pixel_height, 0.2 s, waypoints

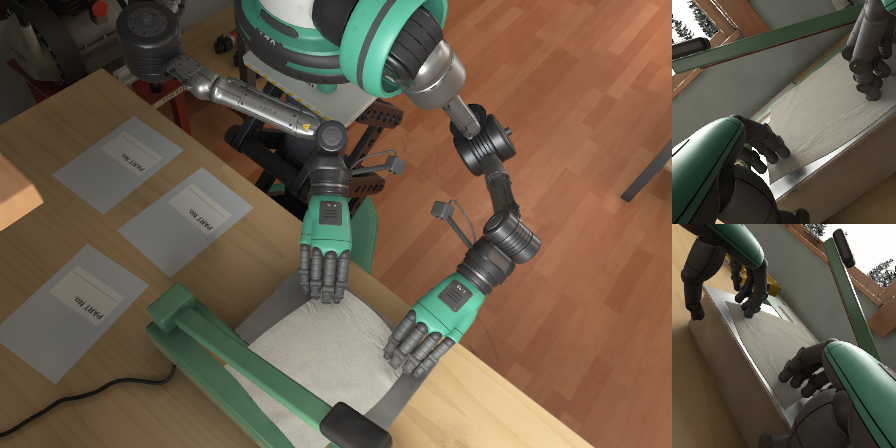R 63 770 397, 0 93 -38, -1 -38 -93, 55, tips 15 14 124, 21 83 125, 4 85 125, -12 81 122, -27 82 109. L 174 770 296, -26 93 -27, 66 38 65, 56, tips 15 -14 125, 21 -83 126, 4 -86 125, -12 -80 122, -27 -82 111. Camera 839, 7 83 55, 100 -9 0

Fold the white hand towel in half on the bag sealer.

R334281066498500500493t500502500i500496500m500496500r500497500l500498500 L407343066499500502495t500497500i500505500m500501500r500502500l499494498
